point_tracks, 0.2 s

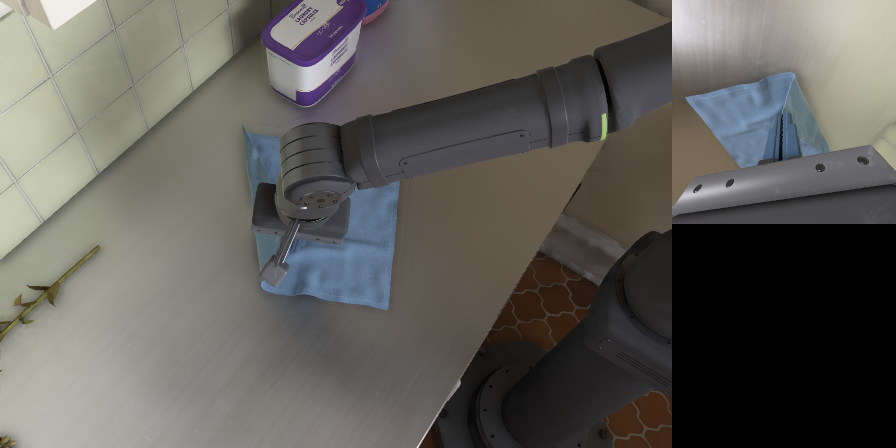R -59 24 832, -18 37 91, -98 -16 -13, 2. Camera 812, 5 -51 -86
0: (302.3, 205.4, 0.722)
1: (298.5, 242.2, 0.833)
2: (282.5, 239.7, 0.830)

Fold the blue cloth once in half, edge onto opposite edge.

0: (343.1, 215.4, 0.712)
1: (329.3, 247.8, 0.823)
2: (315.5, 241.7, 0.822)
